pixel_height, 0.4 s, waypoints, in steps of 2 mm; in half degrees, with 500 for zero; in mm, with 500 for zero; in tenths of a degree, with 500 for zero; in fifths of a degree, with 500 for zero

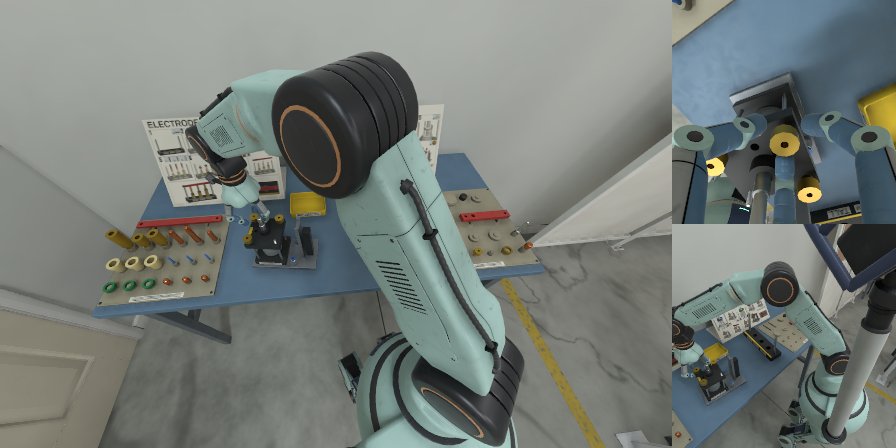R -236 511 391, 1 100 0, 80 0 60, 35, tips 0 -25 147, 22 13 147, -22 13 147. Base. Head -24 54. Camera 1520, 0 81 58, 100 0 0

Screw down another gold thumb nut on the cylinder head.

R253216505500451500501t500499500i501500500m500499499 B500500500
